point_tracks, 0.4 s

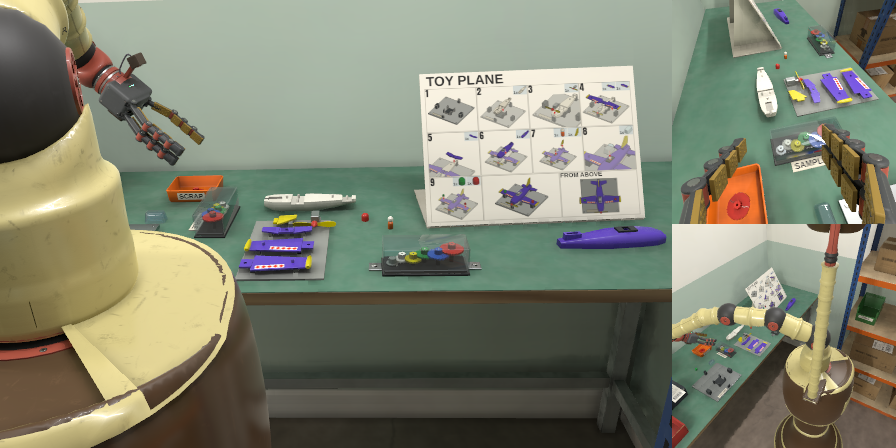R -304 -161 1246, 77 64 9, -25 42 -87, 90. Camera 525, -4 -90 -43
0: (136.9, 104.5, 1.235)
1: (196.3, 135.3, 1.294)
2: (171.1, 152.3, 1.198)

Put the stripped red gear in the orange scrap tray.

done
